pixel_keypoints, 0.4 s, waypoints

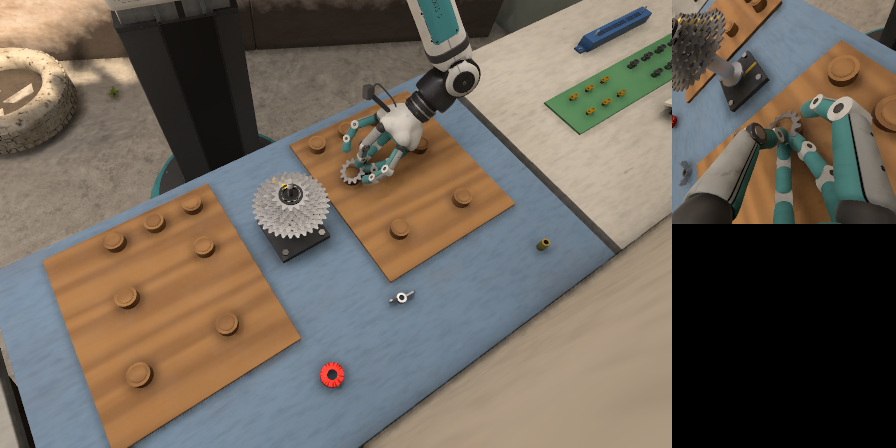R 54 -128 895, -67 60 43, 58 8 81, 3, tips 0 -5 144, 43 -14 146, 7 9 148, -7 9 147, -43 -14 146. Base. Camera 770, 5 -47 -88

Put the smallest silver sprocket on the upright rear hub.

R566344491523404495526407489t500503498i500500500m499497499r502496498l500500500 B500500500
